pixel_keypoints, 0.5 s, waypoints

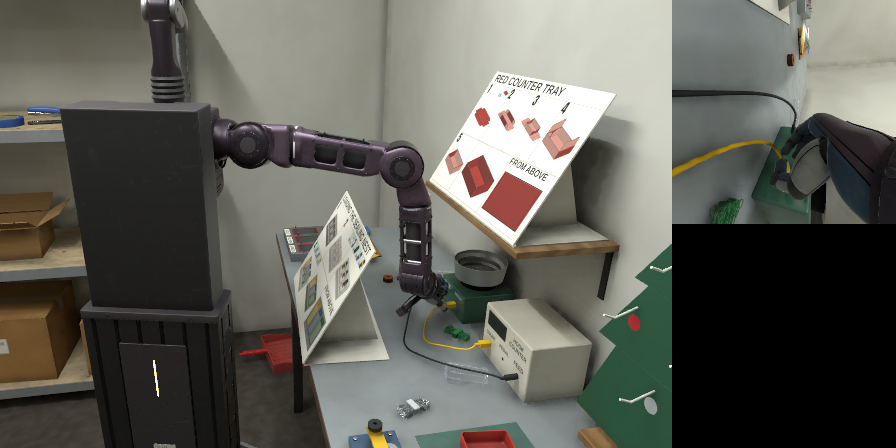R 270 205 1357, 66 64 39, -15 -40 90, 1, tips 15 29 91, 15 49 92, 6 37 62, -9 34 55, -18 33 50. Base. Camera 705, 1 -94 -35

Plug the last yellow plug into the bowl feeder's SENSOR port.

R579576500609622503608618498t500501500i500500500m499500500r500500500l501500500 B500500500
